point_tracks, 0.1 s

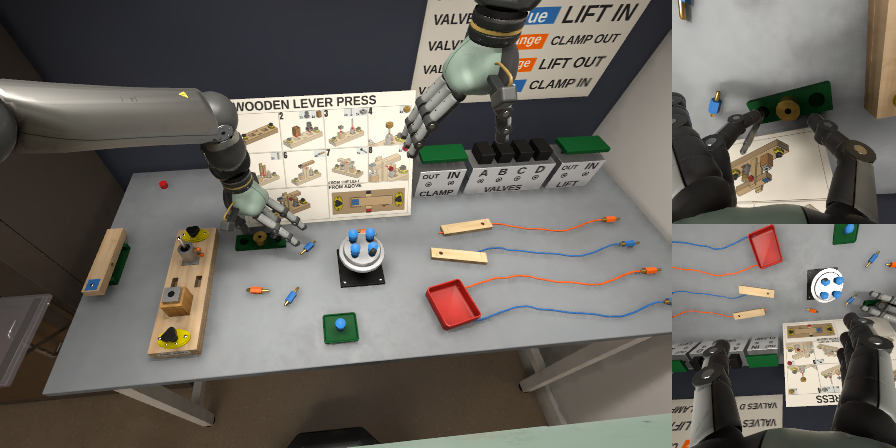R 189 -136 512, 0 62 79, -100 7 -6, 126, tips 0 -75 145, 23 74 147, 0 74 147, -23 74 147. L -179 14 760, 8 64 77, -96 -16 24, 55, tips 0 37 145, 23 -102 129, 0 -35 147, -23 -102 129. Base. Camera 661, 0 -62 -79
0: (483.1, 58.0, 0.418)
1: (501.0, 133.2, 0.517)
2: (409.8, 138.4, 0.508)
3: (0.000, -0.075, 0.145)
4: (0.023, 0.074, 0.147)
5: (0.000, 0.074, 0.147)
6: (-0.023, 0.074, 0.147)
10: (242.1, 192.5, 0.667)
11: (243.3, 226.6, 0.768)
12: (272.5, 231.8, 0.751)
13: (0.000, 0.037, 0.145)
14: (0.023, -0.102, 0.129)
15: (0.000, -0.035, 0.147)
16: (-0.023, -0.102, 0.129)
base: (0.000, 0.000, 0.000)

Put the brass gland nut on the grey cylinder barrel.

0: (482.9, 58.1, 0.418)
1: (500.9, 133.1, 0.516)
2: (409.7, 138.4, 0.508)
10: (242.2, 197.0, 0.679)
11: (246.5, 230.3, 0.778)
12: (268.9, 234.4, 0.765)
13: (0.000, 0.028, 0.145)
14: (0.023, -0.103, 0.129)
15: (0.000, -0.026, 0.147)
